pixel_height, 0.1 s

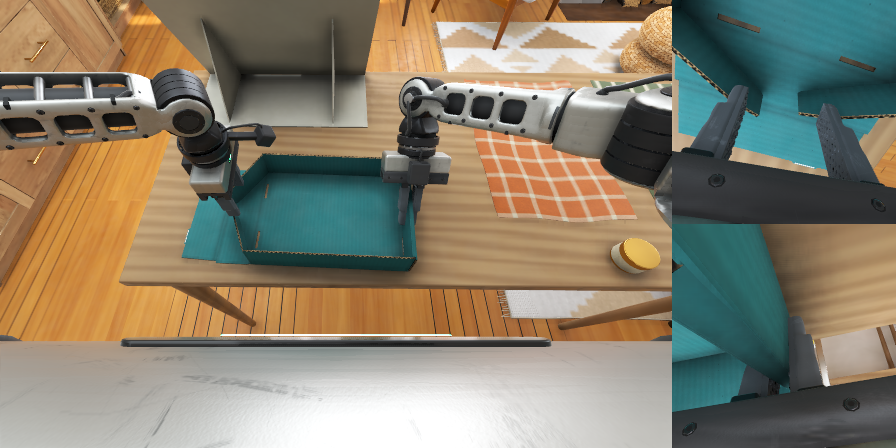R 136 490 266, -2 78 -62, 100 0 -4, 9. L -187 458 296, -1 100 2, 4 2 -100, 56. Base. Head 0 63. Camera 524, 0 89 46, 100 0 0

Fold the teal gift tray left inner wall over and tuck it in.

R404220020496500500514 L236200052498500499502 B500500500 E501500
